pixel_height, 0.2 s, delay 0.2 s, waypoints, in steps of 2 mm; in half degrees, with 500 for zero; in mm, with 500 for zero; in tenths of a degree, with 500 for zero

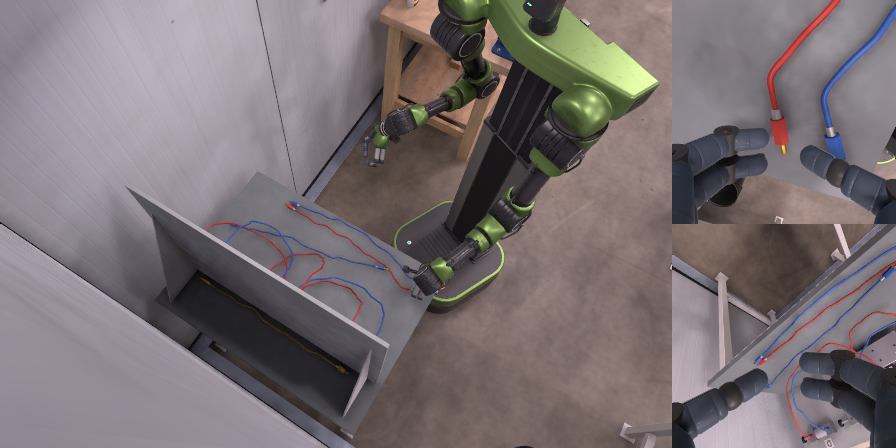R 69 1629 1011, -42 81 -41, 37 -26 -89, 24, tips 0 -21 130, 12 20 130, -12 20 131. L 256 1809 577, -10 99 -6, 38 9 92, 24, tips 0 21 129, 12 -20 131, -12 -20 131. Base. Camera 2692, -3 91 42, 100 3 0

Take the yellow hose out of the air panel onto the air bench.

R366160532500500500501t500499500i500500500m500500500 L428259487471538516501t500500500i500500500m500500500 B500500500
